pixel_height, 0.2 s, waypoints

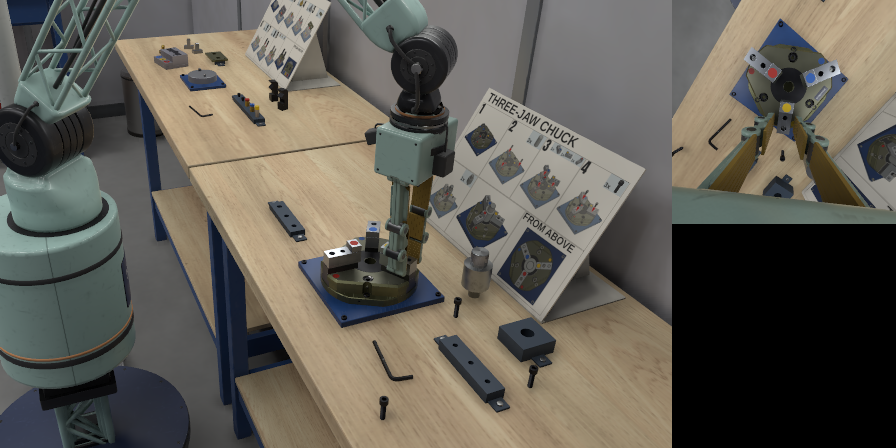R 138 625 992, 0 100 0, 59 0 81, 39. Base. Camera 717, 1 50 87, 100 -3 0

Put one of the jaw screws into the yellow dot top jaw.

R419229153500500500491 B500500500
